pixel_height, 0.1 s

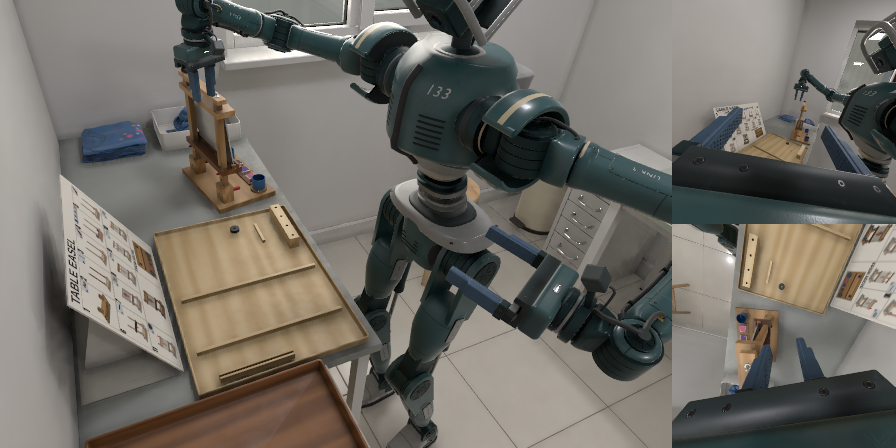R -289 490 1124, 0 100 0, -58 0 -82, 34. L 221 434 508, -77 -14 62, 63 0 78, 110. Base. Camera 876, 4 61 79, 100 -6 0

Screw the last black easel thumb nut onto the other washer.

R204094387500495499500 L476254443 B500500500
